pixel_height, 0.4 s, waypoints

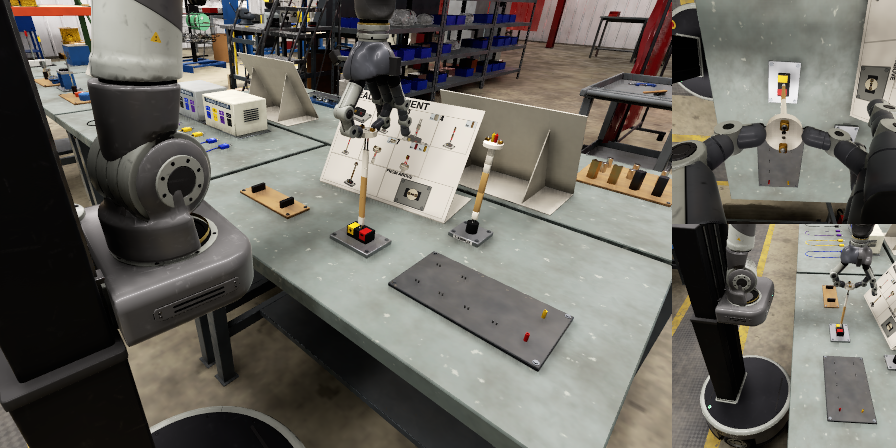R 69 241 802, 0 100 0, 70 0 71, 37, tips 0 -31 158, 30 101 174, 0 29 160, -30 96 176. Camera 504, 1 50 87, 100 -2 0

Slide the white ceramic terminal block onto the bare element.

R366133261500500500485t500503498i500500500m500494498r500500500
